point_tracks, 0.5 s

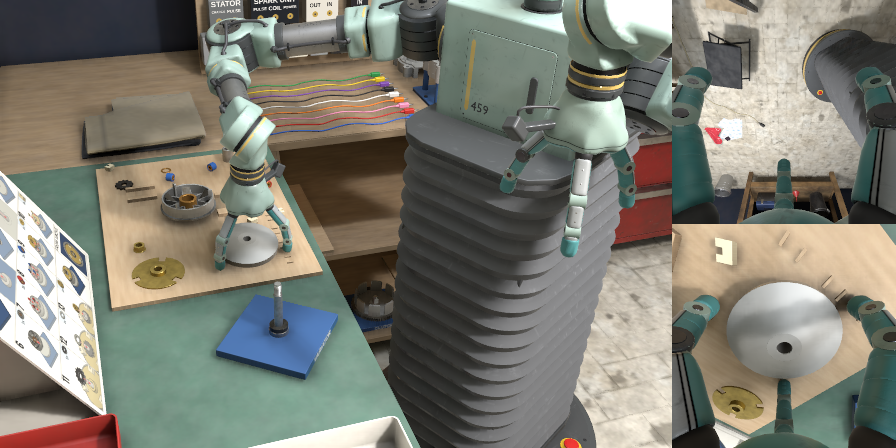R -165 32 1403, -8 77 64, 44 60 -66, 134, tips 0 -75 147, 64 37 147, -65 38 147. L 277 -20 904, -2 84 54, -73 -38 57, 142, tips 0 82 147, 71 -41 147, -71 -41 147. Base. Camera 1601, 2 -84 -54
0: (246.3, 188.8, 1.327)
1: (231.3, 215.5, 1.454)
2: (261.5, 266.7, 1.352)
3: (0.000, -0.075, 0.147)
4: (0.064, 0.037, 0.147)
5: (-0.065, 0.038, 0.147)
10: (586.7, 114.3, 0.839)
11: (508.3, 182.5, 0.950)
12: (631.2, 232.8, 0.858)
13: (0.000, 0.082, 0.147)
14: (0.071, -0.041, 0.147)
15: (-0.071, -0.041, 0.147)
base: (0.000, 0.000, 0.000)

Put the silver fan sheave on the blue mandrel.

0: (246.4, 189.1, 1.327)
1: (232.8, 218.3, 1.449)
2: (259.8, 264.1, 1.357)
3: (0.000, -0.067, 0.147)
4: (0.057, 0.033, 0.147)
5: (-0.058, 0.033, 0.147)
10: (586.8, 114.2, 0.839)
11: (508.4, 182.4, 0.950)
12: (631.3, 232.8, 0.858)
